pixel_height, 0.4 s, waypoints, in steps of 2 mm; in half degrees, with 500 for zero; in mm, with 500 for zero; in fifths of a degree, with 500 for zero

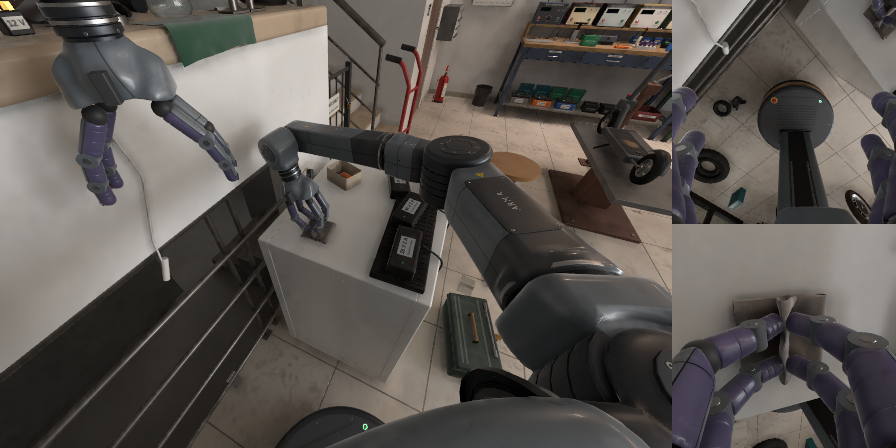R -64 552 553, 33 94 -12, 87 -35 -33, 0, tips 22 -9 176, 22 11 177, -22 10 177, -22 -10 175. L -261 220 329, 0 100 0, 94 0 34, 151, tips 22 88 176, 22 -88 176, -22 -88 176, -22 88 176. Head -20 45. Camera 1435, 0 71 71, 100 0 0

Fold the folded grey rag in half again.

R315223440510500526518t500490499i500508498m500509498r500491501 L173175608500500500500 E500500
